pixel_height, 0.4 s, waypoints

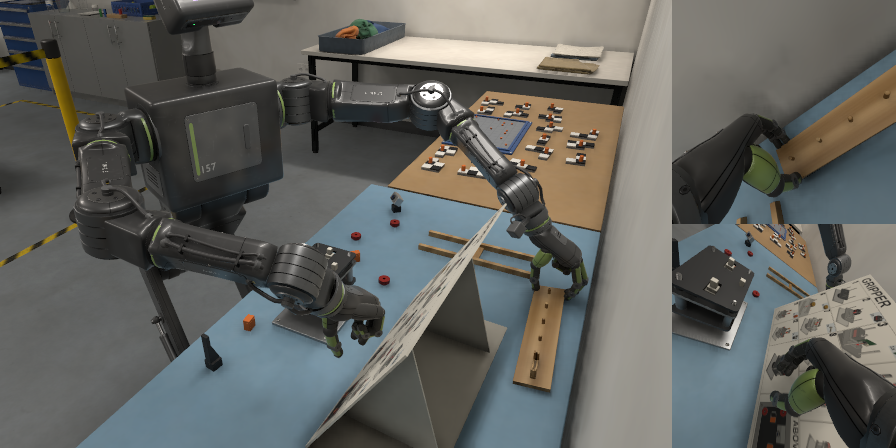R 11 569 612, 0 100 0, 73 0 69, 31, tips 15 24 125, 24 70 125, 6 69 125, -10 40 66, -21 39 59. L 444 653 853, 0 100 1, -89 0 46, 46, tips 17 -15 125, 23 -76 125, 6 -76 125, -10 -43 56, -22 -42 51. Base. Camera 673, -1 50 87, 100 2 0

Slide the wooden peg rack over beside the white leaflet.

R348341104500500500501t500500500i500500500r500500500l500500500 L550293020499502500485t502475495i499511498m499511497r500500500l500500500 B500500500
